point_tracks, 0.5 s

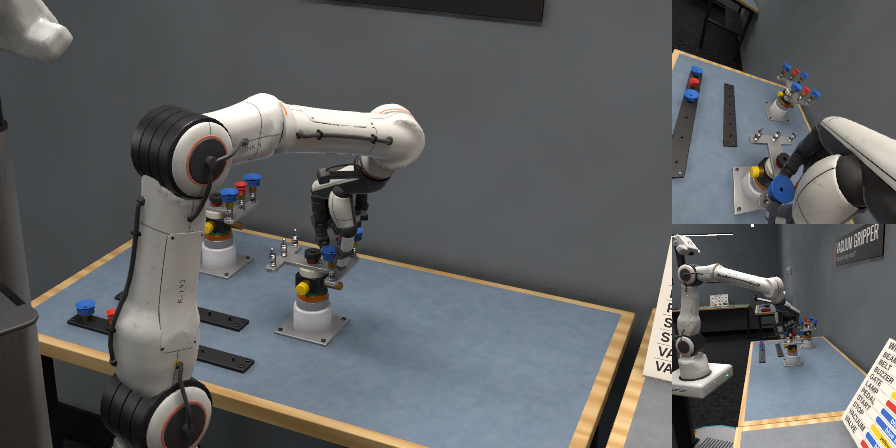R -5 51 1673, -4 91 41, -48 -38 79, 15, tips 21 41 177, 22 92 177, 9 62 102, -14 57 90, -30 56 82. Camera 917, 1 -91 -41
0: (335.1, 189.1, 1.624)
1: (336.9, 256.0, 1.659)
2: (327.5, 248.1, 1.687)
3: (0.021, 0.041, 0.177)
4: (0.022, 0.092, 0.177)
5: (0.009, 0.062, 0.102)
6: (-0.014, 0.057, 0.090)
7: (-0.030, 0.056, 0.082)

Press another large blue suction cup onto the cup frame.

0: (335.3, 186.9, 1.623)
1: (337.3, 254.1, 1.657)
2: (327.3, 245.7, 1.686)
3: (0.021, 0.039, 0.177)
4: (0.022, 0.093, 0.178)
